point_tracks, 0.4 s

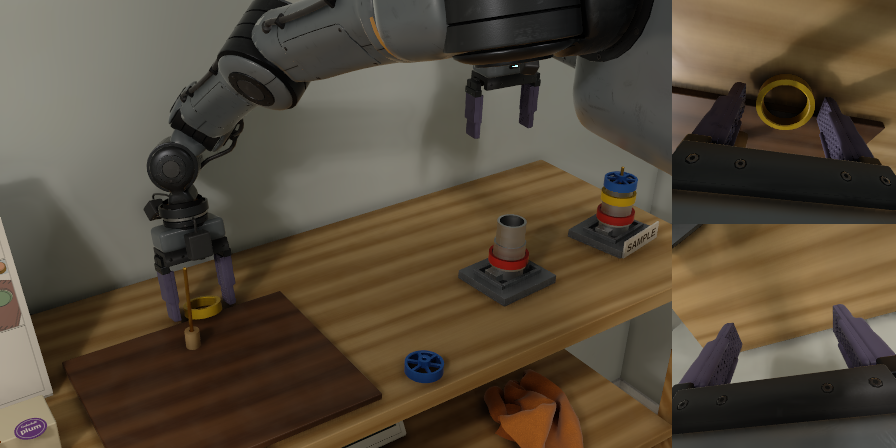R 274 -167 1457, 1 88 48, -91 21 -35, 94. L -196 114 1267, 13 95 28, 86 -25 45, 74. Base. Camera 1549, -1 -88 -48
0: (504.9, 53.3, 1.399)
1: (527.5, 117.3, 1.477)
2: (469.8, 128.8, 1.437)
10: (185.8, 223.0, 1.234)
11: (230.0, 292.5, 1.288)
12: (169.7, 311.2, 1.246)
base: (0.000, 0.000, 0.000)

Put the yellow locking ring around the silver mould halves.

10: (186.0, 223.1, 1.234)
11: (221.8, 295.2, 1.283)
12: (178.8, 308.5, 1.252)
